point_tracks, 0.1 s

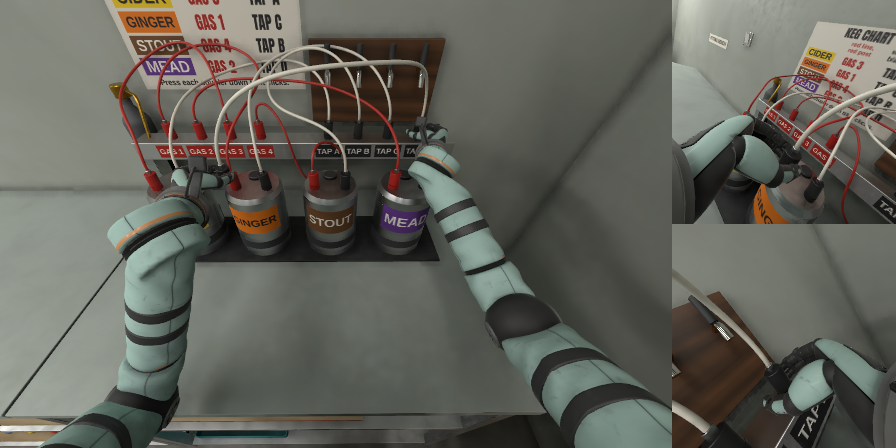R 204 -235 620, -39 -54 75, 92 -28 27, 34, tips 13 16 105, 18 63 105, 3 63 105. L -202 -90 443, 41 -36 84, 90 33 -30, 17, tips 13 -25 104, 18 -55 105, 4 -55 105. Base. Head 0 32. Camera 535, 0 -72 -70
0: (452.2, 143.3, 0.530)
1: (407.4, 131.0, 0.612)
2: (425.4, 127.1, 0.627)
3: (0.013, 0.016, 0.105)
4: (0.018, 0.063, 0.105)
5: (0.003, 0.063, 0.105)
10: (153.1, 189.5, 0.342)
11: (230.0, 175.5, 0.437)
12: (214.1, 169.9, 0.448)
13: (0.013, -0.025, 0.104)
14: (0.018, -0.055, 0.105)
15: (0.004, -0.055, 0.105)
base: (0.000, 0.000, 0.000)
head: (-0.001, 0.557)

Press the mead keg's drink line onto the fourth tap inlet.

0: (453.4, 143.4, 0.528)
1: (408.3, 131.0, 0.610)
2: (426.3, 127.1, 0.625)
10: (154.4, 189.4, 0.342)
11: (227.8, 174.2, 0.439)
12: (218.3, 170.9, 0.446)
13: (0.014, -0.038, 0.100)
14: (0.017, -0.047, 0.103)
15: (0.004, -0.050, 0.103)
head: (-0.002, 0.558)
